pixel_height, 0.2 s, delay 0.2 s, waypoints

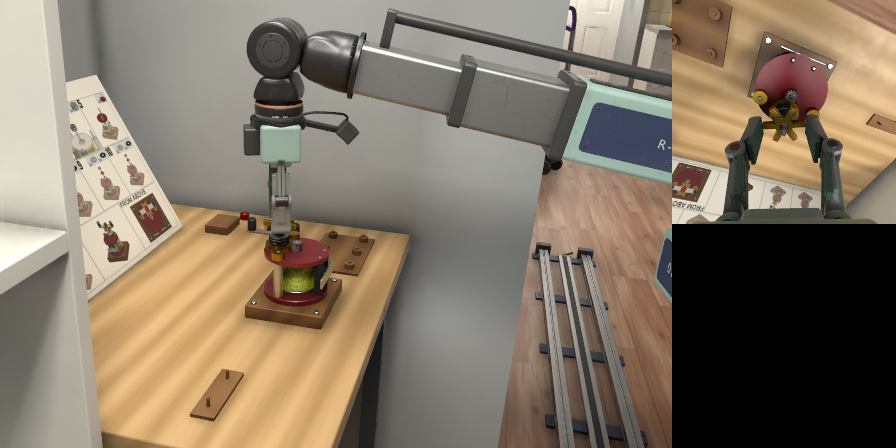R -64 332 874, 2 100 0, 16 0 -99, 47. Base. Camera 466, 2 36 93, 100 -4 0

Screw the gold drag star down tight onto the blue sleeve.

R278215132500503500510 B500499500
